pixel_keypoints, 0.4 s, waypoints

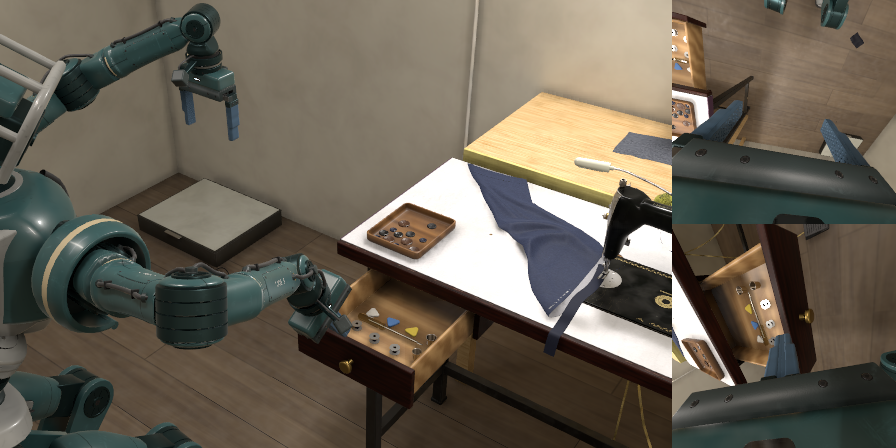R 10 186 1435, 39 50 77, -52 81 -27, 0. L -247 -195 1605, 1 84 54, -79 -32 52, 110. Camera 1045, -1 -84 -54

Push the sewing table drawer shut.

R458687487496706488491721490 L369267500353340500399365500
